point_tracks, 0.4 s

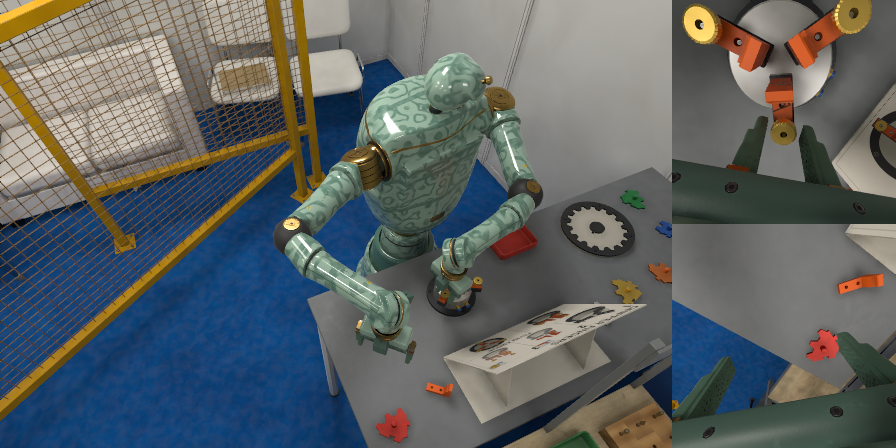R 118 304 1074, 5 61 79, 92 28 -28, 110. L 316 201 1275, 4 62 79, 58 63 -52, 35. Base. Camera 2093, -5 -62 -79
0: (385.4, 327.0, 0.979)
1: (358.4, 338.4, 1.092)
2: (409.1, 357.7, 1.056)
10: (451.5, 270.5, 1.180)
11: (451.2, 299.4, 1.260)
12: (437.7, 286.0, 1.289)
base: (0.000, 0.000, 0.000)

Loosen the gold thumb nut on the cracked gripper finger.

0: (385.6, 327.0, 0.979)
1: (358.5, 338.4, 1.092)
2: (409.3, 357.7, 1.056)
10: (451.9, 270.7, 1.178)
11: (449.0, 300.7, 1.257)
12: (440.6, 284.6, 1.289)
